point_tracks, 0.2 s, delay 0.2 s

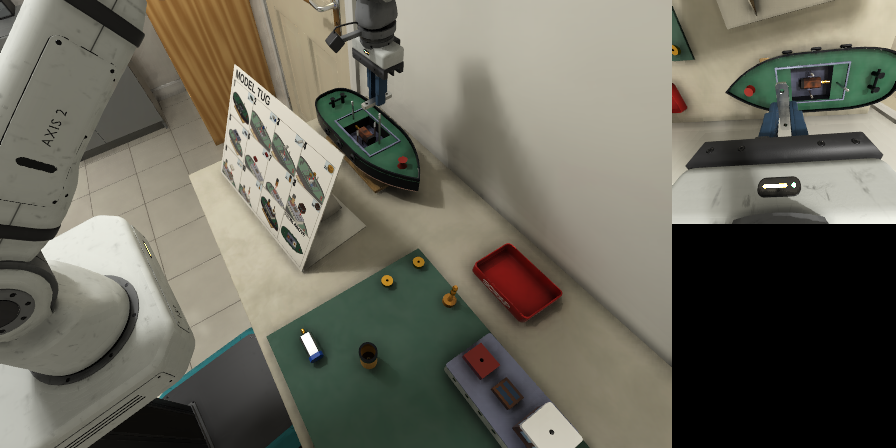R 90 -277 725, 10 57 81, -51 -67 54, 15. Base. Camera 675, -10 -56 -82
0: (375.9, 39.4, 0.628)
1: (380.8, 99.4, 0.716)
2: (371.6, 92.0, 0.735)
base: (0.000, 0.000, 0.000)

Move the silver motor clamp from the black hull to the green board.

0: (398.3, 77.6, 0.582)
1: (399.7, 135.9, 0.672)
2: (391.0, 128.4, 0.687)
